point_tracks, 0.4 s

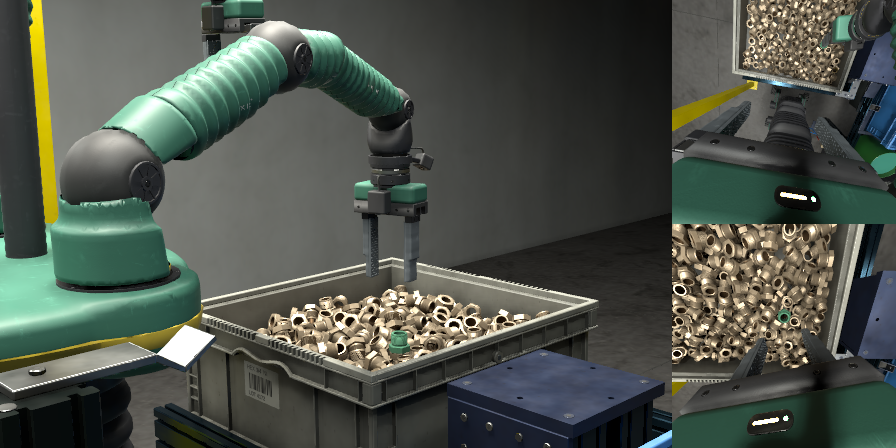R 89 77 1510, 2 99 17, 83 8 -56, 60. L -156 -198 1443, 2 98 18, 62 13 -78, 110. Camera 661, -3 -98 -18
0: (389.5, 197.0, 1.490)
1: (369.2, 267.7, 1.533)
2: (411.6, 273.0, 1.488)
10: (231.2, 15.9, 1.422)
11: (257.8, 96.1, 1.393)
12: (212.9, 94.3, 1.494)

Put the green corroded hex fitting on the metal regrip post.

0: (390.0, 216.5, 1.512)
1: (370.5, 285.6, 1.555)
2: (412.7, 291.1, 1.512)
10: (231.0, 15.8, 1.421)
11: (257.6, 96.0, 1.393)
12: (212.8, 94.3, 1.493)
